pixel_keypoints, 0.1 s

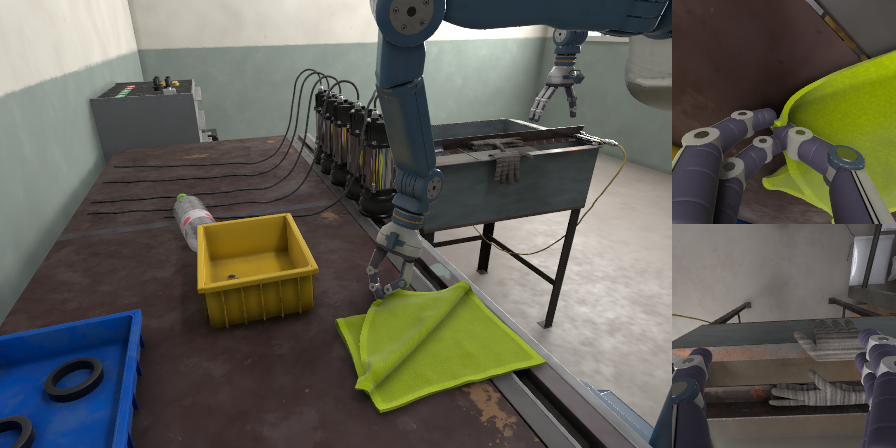R 695 -348 1339, 2 91 42, -96 14 -26, 126, tips 0 -75 146, 12 74 147, -12 74 147. L 97 140 860, -27 94 23, 78 35 -52, 0, tips 0 -1 143, 12 -15 145, -12 1 145. Camera 511, -2 -91 -42

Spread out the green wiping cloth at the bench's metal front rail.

R723277500 L564520500550604499542598499t500479486i500520492m500518490
